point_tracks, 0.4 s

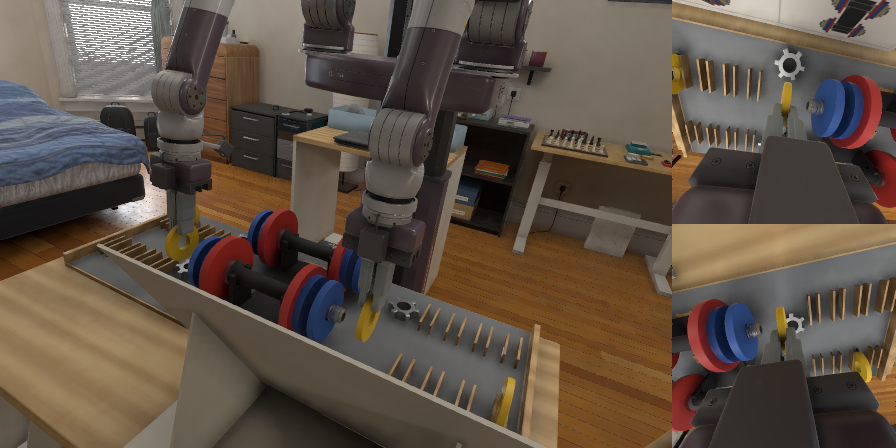R -273 2 706, -13 92 37, -87 -28 40, 9. L 51 104 562, -12 93 36, -88 -27 40, 9. Base. Camera 455, 9 -90 -43
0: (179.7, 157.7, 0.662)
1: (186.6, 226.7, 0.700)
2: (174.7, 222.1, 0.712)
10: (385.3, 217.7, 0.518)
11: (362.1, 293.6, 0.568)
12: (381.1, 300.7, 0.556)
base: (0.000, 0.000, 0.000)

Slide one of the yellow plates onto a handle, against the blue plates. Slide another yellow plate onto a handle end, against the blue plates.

0: (191.2, 169.2, 0.657)
1: (195.8, 237.4, 0.697)
2: (187.5, 234.1, 0.705)
10: (365.4, 221.9, 0.533)
11: (347.0, 296.4, 0.581)
12: (359.5, 301.2, 0.573)
